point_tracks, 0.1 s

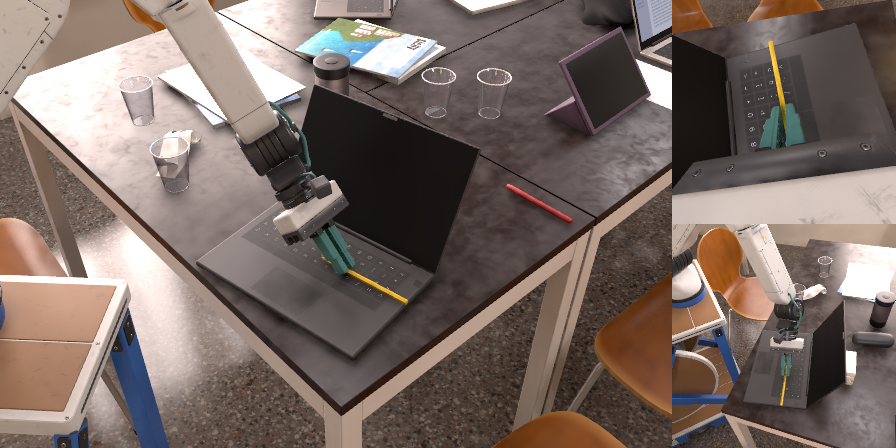R 12 63 1156, 52 84 18, -63 51 -59, 6. Camera 1560, -2 -77 -64
0: (302.7, 198.9, 1.134)
1: (347.4, 258.1, 1.163)
2: (337.0, 267.1, 1.148)

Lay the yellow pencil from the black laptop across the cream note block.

0: (298.1, 189.2, 1.128)
1: (341.8, 249.9, 1.156)
2: (333.8, 256.8, 1.144)
